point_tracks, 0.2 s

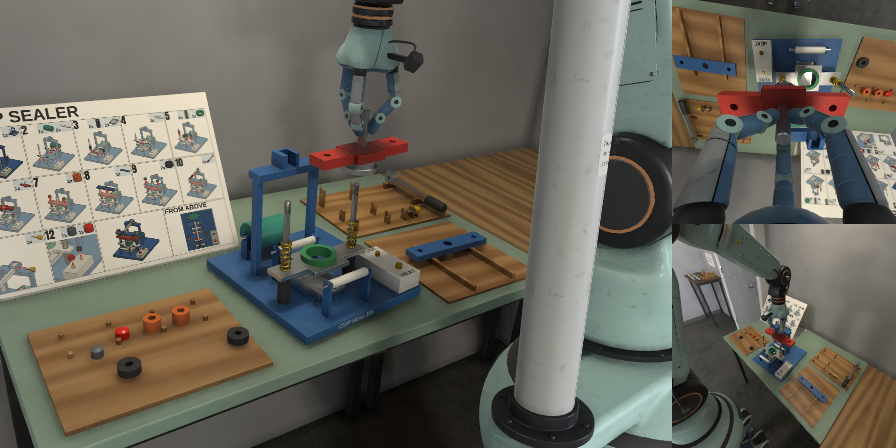R 41 -153 980, -7 90 43, -98 2 -21, 9, tips 0 -14 146, 11 6 146, -10 5 146. Base. Camera 571, 7 -90 -43
0: (368.6, 45.3, 0.928)
1: (370.5, 124.5, 0.983)
2: (352.1, 124.3, 0.977)
3: (0.000, -0.014, 0.146)
4: (0.011, 0.006, 0.146)
5: (-0.010, 0.005, 0.146)
base: (0.000, 0.000, 0.000)

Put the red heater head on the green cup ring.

0: (348.3, 45.7, 0.907)
1: (350.6, 126.8, 0.960)
2: (332.4, 126.5, 0.954)
3: (0.000, 0.006, 0.134)
4: (-0.012, -0.009, 0.129)
5: (0.013, -0.009, 0.127)
